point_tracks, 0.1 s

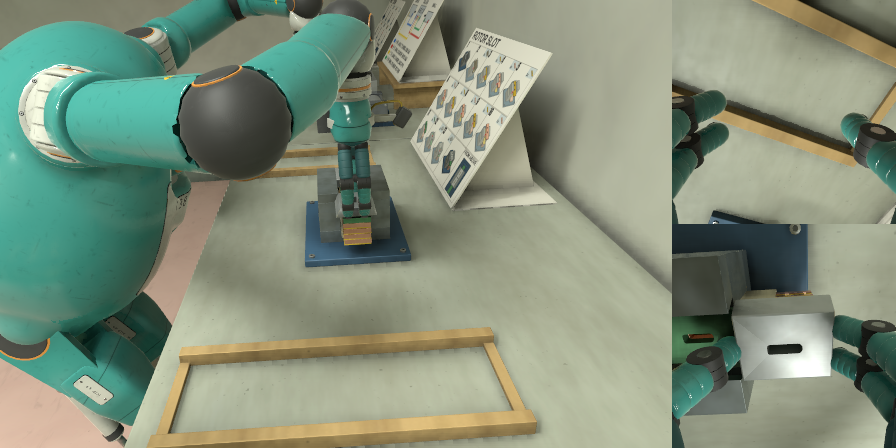R 27 -39 783, 6 90 43, 3 43 -90, 54, tips 0 -35 145, 12 36 146, -12 36 146. L -51 -239 1184, 5 90 43, 93 -21 32, 72, tips 0 46 145, 12 -44 147, -12 -44 147. Base. Camera 401, -5 -90 -43
0: (349.3, 115.7, 0.731)
1: (351.7, 187.4, 0.816)
2: (355.0, 206.7, 0.749)
3: (0.000, -0.035, 0.145)
4: (0.012, 0.036, 0.146)
5: (-0.012, 0.036, 0.146)
10: (308.0, 58.9, 1.132)
11: (331.4, 112.0, 1.198)
12: (292.2, 117.9, 1.169)
13: (0.000, 0.046, 0.145)
14: (0.012, -0.044, 0.147)
15: (-0.012, -0.044, 0.147)
base: (0.000, 0.000, 0.000)

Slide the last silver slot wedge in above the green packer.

0: (349.2, 115.4, 0.733)
1: (351.9, 188.8, 0.811)
2: (354.6, 204.1, 0.758)
3: (0.000, -0.012, 0.139)
4: (0.012, 0.018, 0.142)
5: (-0.012, 0.018, 0.142)
10: (308.0, 58.9, 1.132)
11: (331.4, 112.0, 1.199)
12: (292.1, 117.9, 1.169)
13: (0.000, 0.045, 0.145)
